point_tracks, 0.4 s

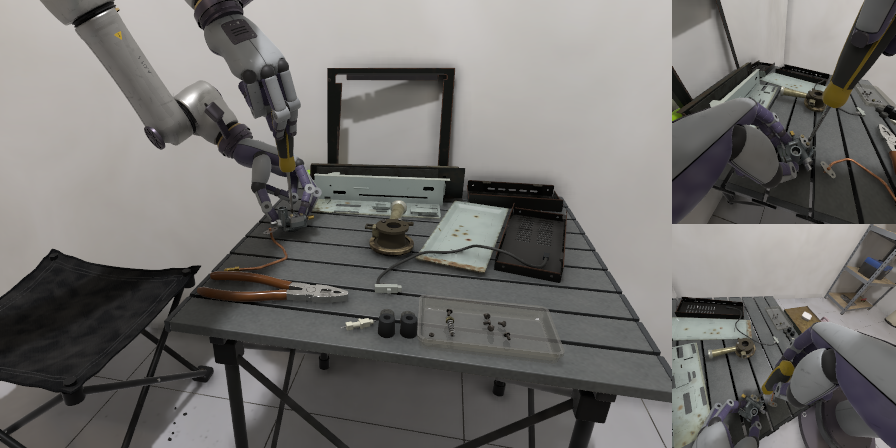R -79 -142 654, 19 79 58, 51 42 -75, 15, tips 13 35 136, 24 69 138, 6 64 137, -11 28 71. L -80 -16 770, 20 95 -23, -95 13 -28, 31, tips 17 -29 136, 24 -73 137, 6 -79 137, -11 -28 70. Camera 320, -1 -91 -40
0: (254.8, 36.4, 0.585)
1: (274.2, 119.9, 0.667)
2: (284.5, 126.3, 0.641)
3: (0.013, 0.035, 0.136)
4: (0.024, 0.069, 0.138)
5: (0.006, 0.064, 0.137)
6: (-0.011, 0.028, 0.071)
10: (275.5, 148.0, 0.797)
11: (272.4, 215.5, 0.763)
12: (301.9, 211.8, 0.777)
13: (0.017, -0.029, 0.136)
14: (0.024, -0.073, 0.137)
15: (0.006, -0.079, 0.137)
16: (-0.011, -0.028, 0.070)

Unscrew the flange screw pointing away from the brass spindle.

0: (254.3, 41.7, 0.587)
1: (275.7, 125.6, 0.664)
2: (281.7, 129.4, 0.649)
3: (0.018, 0.057, 0.128)
4: (0.023, 0.051, 0.132)
5: (0.005, 0.058, 0.135)
6: (-0.011, 0.027, 0.071)
10: (275.4, 151.1, 0.797)
11: (276.6, 218.2, 0.765)
12: (297.3, 215.7, 0.774)
13: (0.013, -0.047, 0.131)
14: (0.025, -0.070, 0.136)
15: (0.004, -0.064, 0.131)
16: (-0.011, -0.028, 0.071)
